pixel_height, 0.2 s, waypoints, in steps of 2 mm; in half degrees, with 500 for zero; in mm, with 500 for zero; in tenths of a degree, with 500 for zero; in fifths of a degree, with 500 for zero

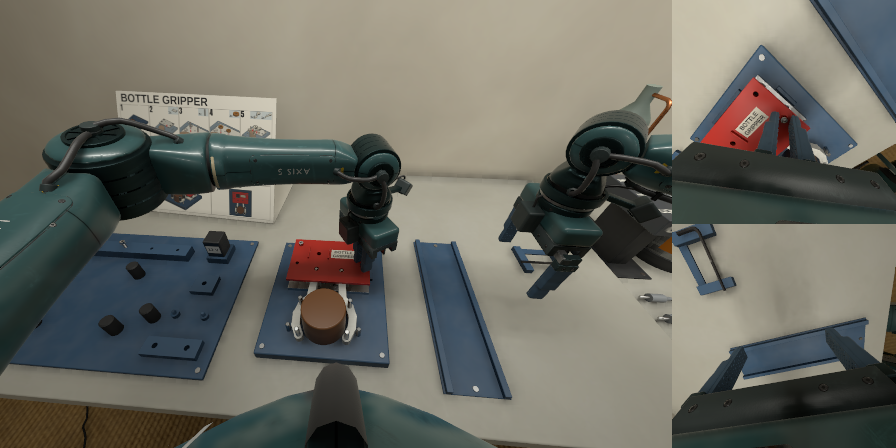R 311 342 287, 0 100 0, -9 0 -100, 110. L 51 387 325, 0 100 0, 45 0 -89, 15. Base. Head 0 42. Camera 1279, 0 67 74, 100 0 0

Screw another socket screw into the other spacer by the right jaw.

R520260468 L361256451500498500500 B500500500 E499500
